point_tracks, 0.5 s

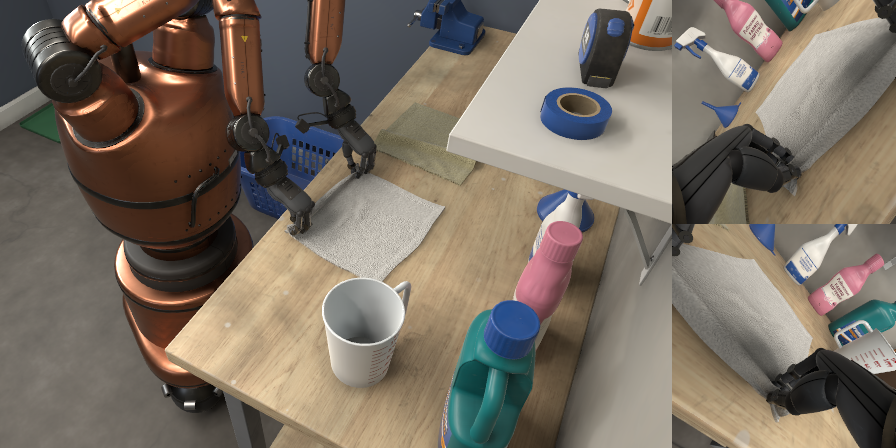R -73 2 1130, -1 70 71, 81 42 -41, 0, tips 13 31 105, 18 43 106, 4 42 105, -11 38 102. L 46 -116 1248, -1 70 71, -81 -43 41, 0, tips 13 -32 104, 17 -45 105, 1 -43 104, -11 -39 102. Camera 1705, 1 -70 -72
0: (296.7, 179.0, 1.045)
1: (295.1, 221.9, 1.134)
2: (302.9, 226.1, 1.126)
3: (0.013, 0.031, 0.105)
4: (0.018, 0.043, 0.106)
5: (0.004, 0.042, 0.105)
6: (-0.011, 0.038, 0.102)
10: (358.0, 126.5, 1.162)
11: (352.2, 169.1, 1.252)
12: (359.6, 172.5, 1.244)
13: (0.013, -0.032, 0.104)
14: (0.017, -0.045, 0.105)
15: (0.001, -0.043, 0.104)
16: (-0.011, -0.039, 0.102)

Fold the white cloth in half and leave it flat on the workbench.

0: (299.7, 174.6, 1.031)
1: (297.5, 218.1, 1.121)
2: (305.3, 222.4, 1.113)
3: (0.018, 0.072, 0.079)
4: (0.015, 0.019, 0.092)
5: (0.004, 0.030, 0.098)
6: (-0.011, 0.039, 0.103)
10: (361.4, 122.1, 1.148)
11: (354.9, 165.3, 1.238)
12: (362.4, 168.9, 1.229)
13: (0.018, -0.069, 0.081)
14: (0.015, -0.021, 0.092)
15: (0.004, -0.032, 0.098)
16: (-0.011, -0.038, 0.102)
